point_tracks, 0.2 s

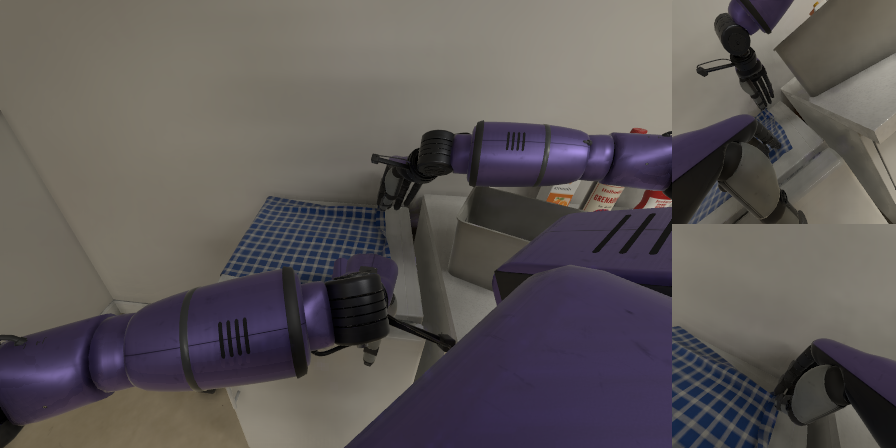R 161 -66 1022, -23 69 68, 12 -67 73, 0, tips 26 78 214, 36 99 219, 7 97 218, -22 95 213, -49 99 191. L 93 217 732, 3 69 72, -20 71 -67, 121, tips 26 19 216, 26 -180 218, 11 -76 130, -17 -70 116, -37 -68 104. Head -38 34. Camera 603, 1 -82 -57
0: (395.9, 174.7, 0.940)
1: (382.8, 205.3, 1.014)
2: (382.9, 201.5, 1.029)
3: (0.026, 0.078, 0.214)
4: (0.036, 0.099, 0.219)
5: (0.007, 0.097, 0.218)
6: (-0.022, 0.095, 0.213)
7: (-0.049, 0.099, 0.191)
10: (377.2, 286.3, 0.645)
11: (370.1, 341.7, 0.684)
12: (377.0, 288.3, 0.779)
13: (0.026, 0.019, 0.216)
14: (0.026, -0.180, 0.218)
15: (0.011, -0.076, 0.130)
16: (-0.017, -0.070, 0.116)
17: (-0.037, -0.068, 0.104)
head: (-0.661, 0.593)

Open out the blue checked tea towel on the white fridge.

0: (396.0, 174.5, 0.939)
1: (382.9, 205.0, 1.014)
2: (383.0, 201.2, 1.029)
3: (0.030, 0.098, 0.206)
4: (0.035, 0.084, 0.214)
5: (0.007, 0.092, 0.216)
10: (377.2, 287.6, 0.647)
11: (370.2, 342.7, 0.687)
12: (377.1, 289.2, 0.781)
14: (0.026, -0.182, 0.218)
16: (-0.018, -0.071, 0.115)
head: (-0.661, 0.590)
